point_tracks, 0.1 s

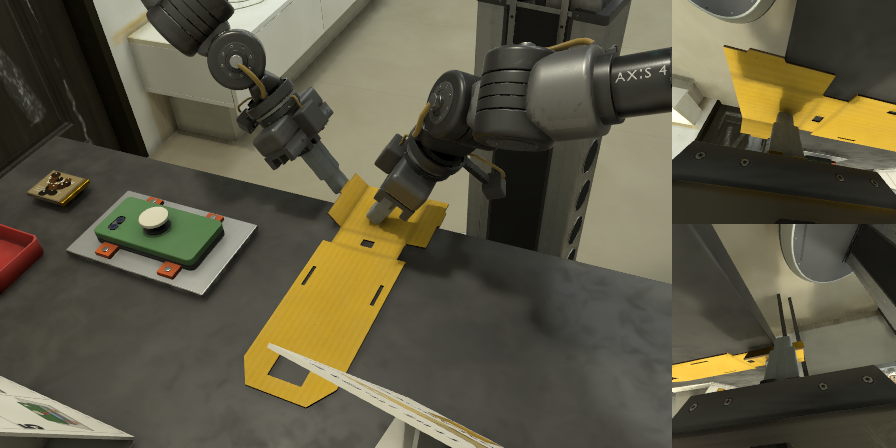R 3 -57 882, 61 73 31, 43 -64 64, 0. L 54 -15 832, -41 49 77, -43 64 -64, 0. Base. Camera 570, -10 -74 -67
0: (281.1, 112.5, 0.844)
1: (334.0, 185.8, 0.875)
2: (340.3, 177.1, 0.888)
10: (425.8, 158.2, 0.739)
11: (374.4, 216.0, 0.825)
12: (380.4, 206.2, 0.838)
base: (0.000, 0.000, 0.000)

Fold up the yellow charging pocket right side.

0: (283.3, 111.1, 0.838)
1: (335.8, 185.3, 0.871)
2: (342.1, 176.4, 0.883)
10: (424.9, 163.4, 0.745)
11: (374.5, 220.7, 0.831)
12: (380.6, 210.9, 0.844)
